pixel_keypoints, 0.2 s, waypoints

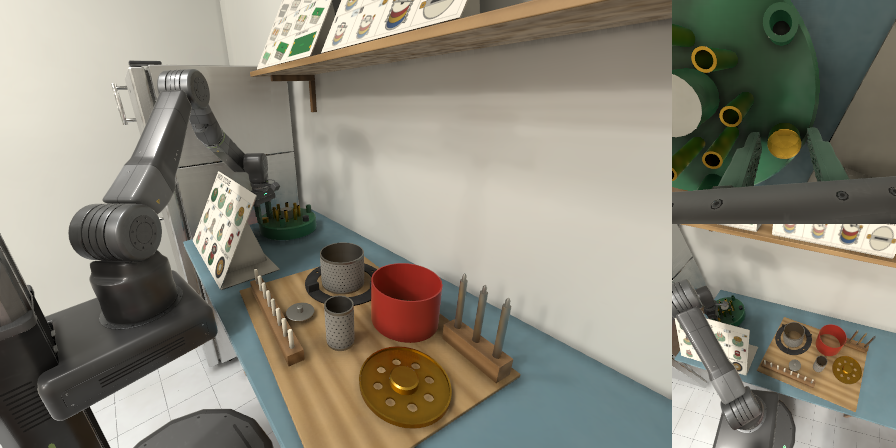R -290 -23 1246, 4 92 38, -49 35 -79, 45. Base. Camera 520, -4 -92 -39

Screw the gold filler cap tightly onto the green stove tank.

R424447499432486496424493503 B500499500
